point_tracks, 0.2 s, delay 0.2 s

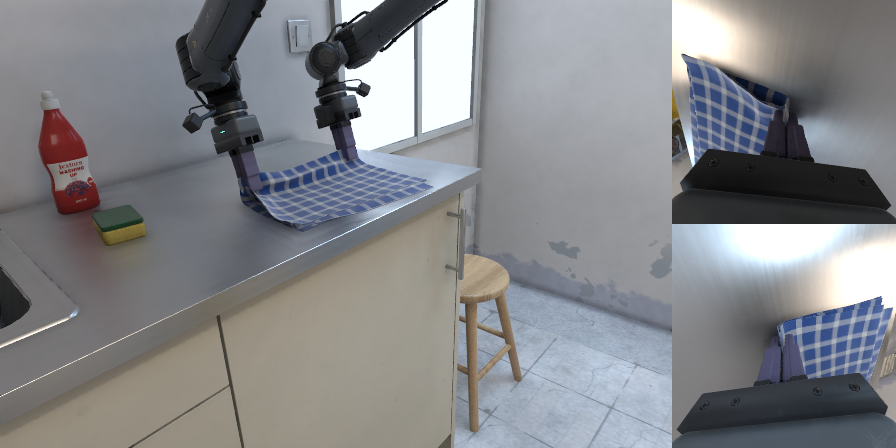R 28 -154 1059, 27 95 17, 66 -5 -75, 7. L -159 -72 890, 26 95 17, -66 5 75, 7. Base. Camera 1203, -7 -92 -38
0: (333.0, 100.9, 1.038)
1: (343.5, 155.0, 1.069)
2: (351.5, 153.1, 1.049)
10: (231.6, 121.8, 0.870)
11: (247.1, 185.4, 0.900)
12: (254.5, 183.8, 0.880)
base: (0.000, 0.000, 0.000)

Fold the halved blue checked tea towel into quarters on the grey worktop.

0: (324.8, 102.9, 1.058)
1: (336.1, 155.9, 1.086)
2: (343.5, 153.9, 1.067)
10: (224.0, 123.8, 0.889)
11: (240.3, 185.9, 0.917)
12: (247.1, 184.2, 0.898)
